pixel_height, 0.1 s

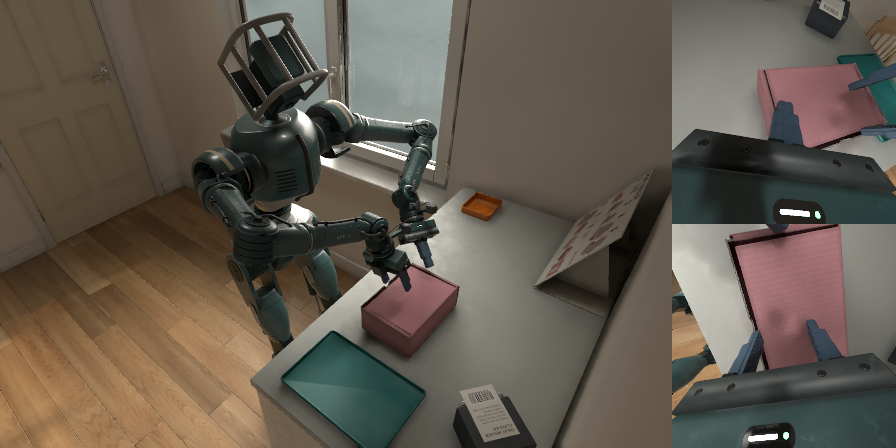R 128 797 826, 32 95 7, 73 -20 -66, 62. L 230 803 907, 26 60 -75, -92 -8 -38, 0. Base. Camera 920, -2 59 81, 100 4 0

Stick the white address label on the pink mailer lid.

R407288148480507487468 L429264121518527495500 B500500500
